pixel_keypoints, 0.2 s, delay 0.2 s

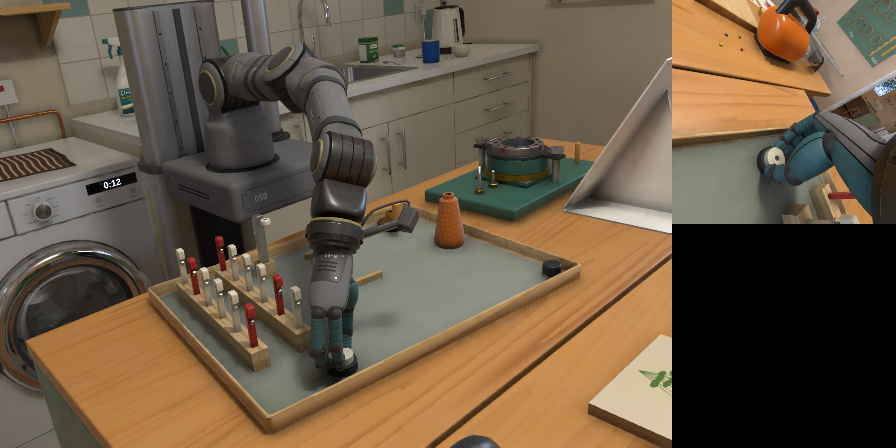R 4 143 675, 9 93 36, -32 37 -87, 22, tips 12 19 105, 18 53 105, 3 54 105. Base. Camera 1264, -9 -93 -36

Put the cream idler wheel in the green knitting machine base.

R493494492508635483501653503t501510498i500495499m500497499 B500500500
